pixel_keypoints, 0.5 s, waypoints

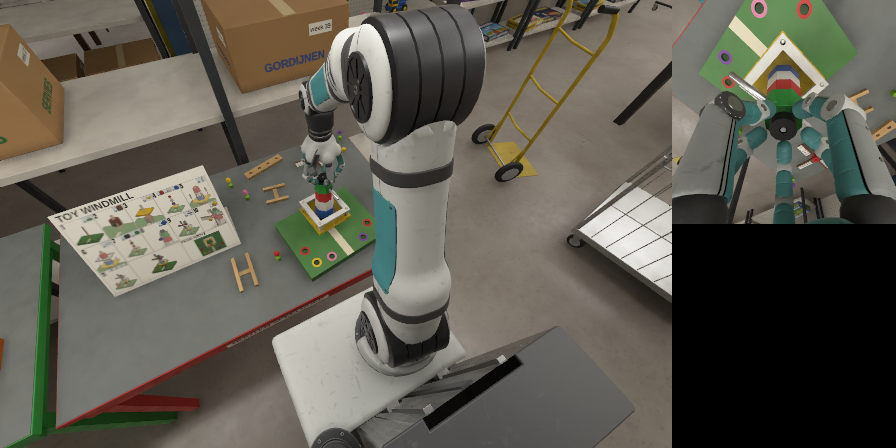R -39 -143 827, 0 55 84, -42 -76 50, 39, tips 0 -27 146, 26 -8 146, 16 22 146, -16 22 146, -26 -8 147. Base. Camera 888, 0 -55 -83

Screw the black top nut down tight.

R484379500497428515475425485t500499500i500500500m500500500r500500500l500500500 B500500500
